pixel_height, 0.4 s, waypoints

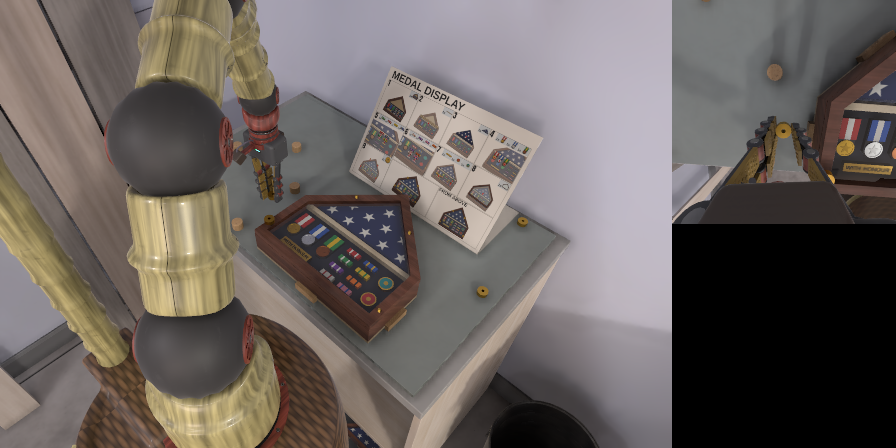R -161 824 854, 0 100 2, 79 1 -61, 23. Base. Camera 909, 0 74 67, 100 0 0

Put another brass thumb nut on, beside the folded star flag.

R291182119499408498496
